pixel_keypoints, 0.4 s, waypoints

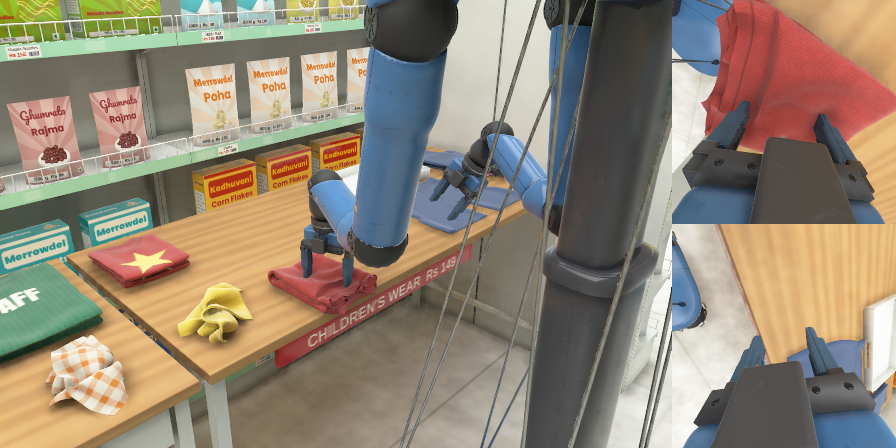R 275 -45 1419, -45 70 55, -56 -70 44, 60. L -20 122 1308, 1 92 39, -90 -16 41, 94. Base. Camera 1454, -1 -92 -40

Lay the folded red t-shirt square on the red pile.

R633419500 L486498523466560522508574522 B472507507
